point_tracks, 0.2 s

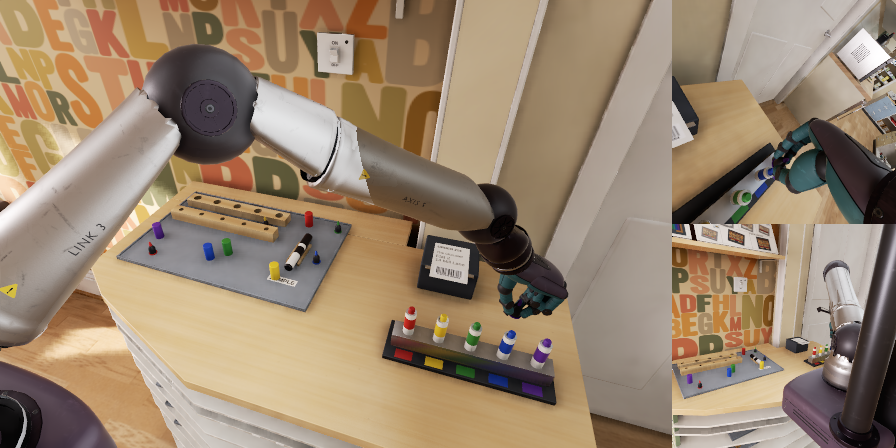R 297 136 644, 0 81 59, 99 -8 11, 7, tips 15 34 124, 23 56 126, 6 56 125, -10 43 55, -22 42 50. Base. Camera 643, 0 -80 -59
0: (539.3, 250.2, 0.573)
1: (508.6, 307.1, 0.642)
2: (524.4, 305.4, 0.645)
3: (0.015, 0.034, 0.124)
4: (0.023, 0.056, 0.126)
5: (0.006, 0.056, 0.125)
6: (-0.010, 0.043, 0.055)
7: (-0.022, 0.042, 0.050)
base: (0.000, 0.000, 0.000)

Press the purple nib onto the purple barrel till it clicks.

0: (576.3, 263.1, 0.555)
1: (543.0, 319.6, 0.626)
2: (554.7, 318.3, 0.628)
3: (0.015, 0.045, 0.120)
4: (0.022, 0.049, 0.123)
5: (0.005, 0.051, 0.123)
6: (-0.010, 0.044, 0.055)
